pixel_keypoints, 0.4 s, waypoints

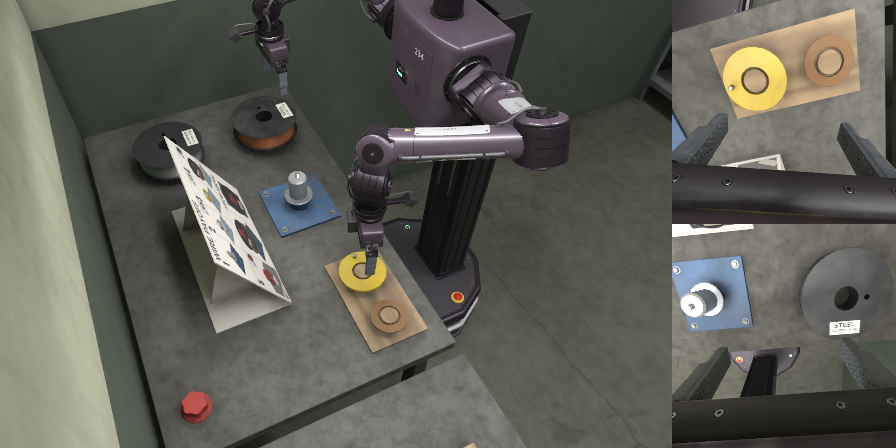R -161 -381 1439, 0 64 77, -43 -70 57, 110. L 67 53 1216, -1 63 78, 11 77 -63, 110. Base. Camera 1173, 1 -64 -77

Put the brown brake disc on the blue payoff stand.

R434220500447302500429262500 L561579537554660536557586533 B500500500
